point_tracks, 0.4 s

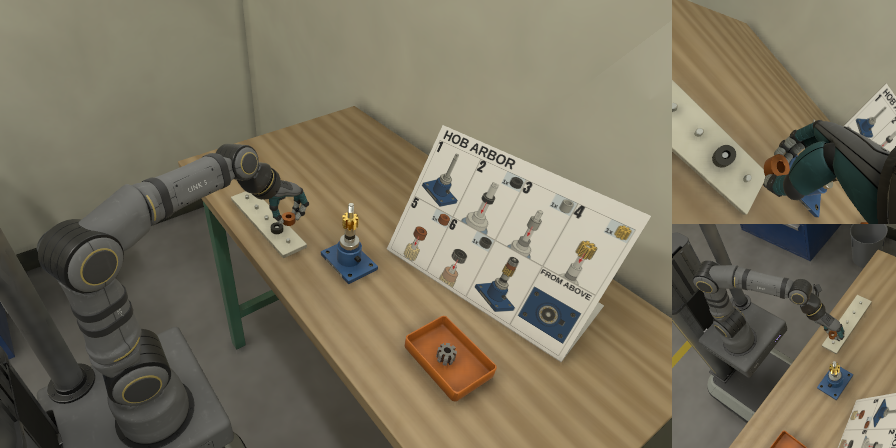R -104 -16 1083, -1 76 65, 82 -36 44, 23, tips 13 21 104, 20 56 105, 5 57 105. Base. Camera 781, 1 -76 -65
0: (284.3, 170.1, 1.006)
1: (278.8, 219.2, 1.074)
2: (295.9, 212.2, 1.093)
3: (0.013, 0.021, 0.104)
4: (0.020, 0.056, 0.105)
5: (0.005, 0.057, 0.105)
base: (0.000, 0.000, 0.000)

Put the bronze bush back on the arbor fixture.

0: (300.4, 142.8, 0.948)
1: (296.4, 195.4, 1.019)
2: (308.2, 190.7, 1.032)
3: (0.014, 0.031, 0.102)
4: (0.019, 0.052, 0.104)
5: (0.005, 0.051, 0.103)
